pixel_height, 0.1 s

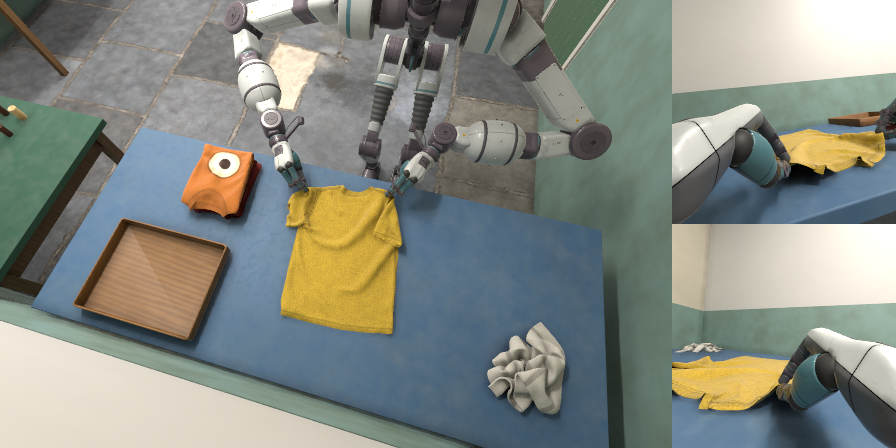R -130 1011 577, 50 62 -60, -16 -61 -77, 0, tips 21 51 151, 25 69 153, 9 55 79. L 163 1008 550, -63 67 -40, 17 62 77, 0, tips 19 -50 152, 25 -66 153, 9 -56 78. Base. Camera 1053, -2 92 40, 100 2 0

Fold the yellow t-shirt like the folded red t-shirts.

R303186039500500500500t503519492i503481492m500499500 L389191042500500500500t506481492i503519492m500500501 B500500500
